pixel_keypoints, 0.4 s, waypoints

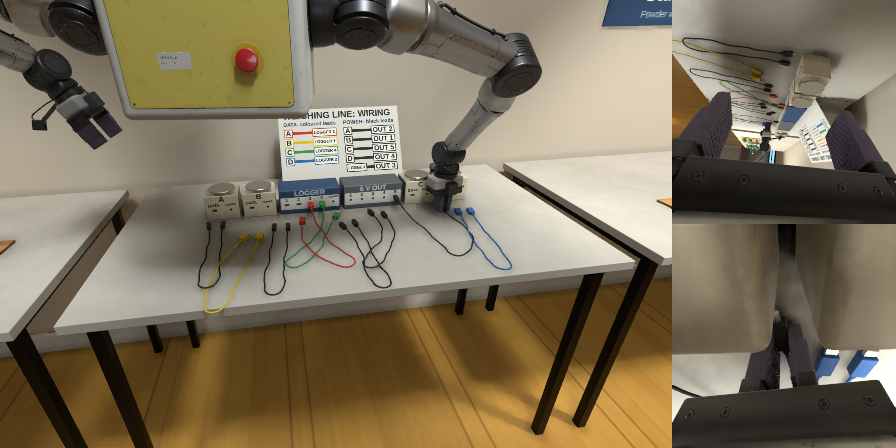R 331 -55 1196, 2 88 47, 95 -16 26, 13. L -571 -219 948, 48 74 47, -15 -46 87, 94. Base. Camera 1270, -2 -88 -47

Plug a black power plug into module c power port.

R608417499601472500607470498 L232302500 B500500500
